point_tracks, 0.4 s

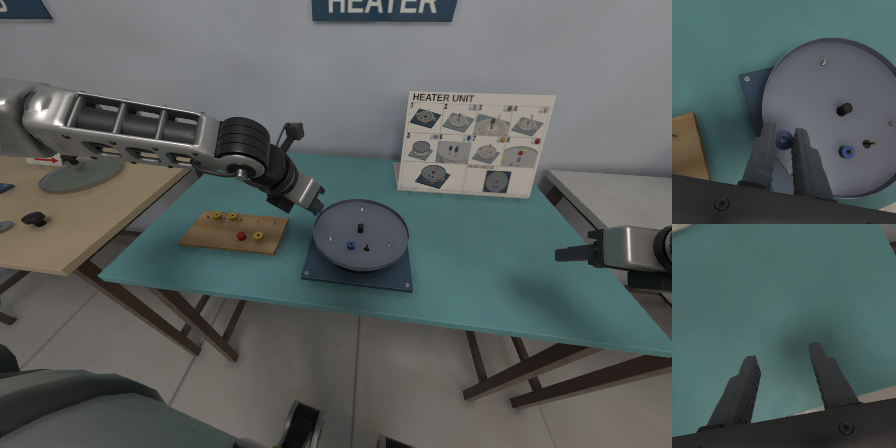R 405 56 367, 13 20 97, 97 16 -16, 45. L -48 -42 481, 35 27 90, 80 42 -43, 16. Base. Head 17 44. Camera 1251, 0 -72 -70
0: (684.0, 251.5, 0.250)
1: (559.8, 253.6, 0.372)
2: (605.9, 260.9, 0.361)
10: (281.3, 178.3, 0.373)
11: (319.2, 206.4, 0.473)
12: (306.6, 200.1, 0.488)
base: (0.000, 0.000, 0.000)
head: (0.293, 0.770)

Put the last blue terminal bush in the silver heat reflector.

0: (683.8, 251.6, 0.250)
1: (559.6, 253.6, 0.372)
2: (605.8, 261.0, 0.362)
10: (329.9, 193.1, 0.352)
11: (362.6, 223.0, 0.444)
12: (352.2, 215.3, 0.461)
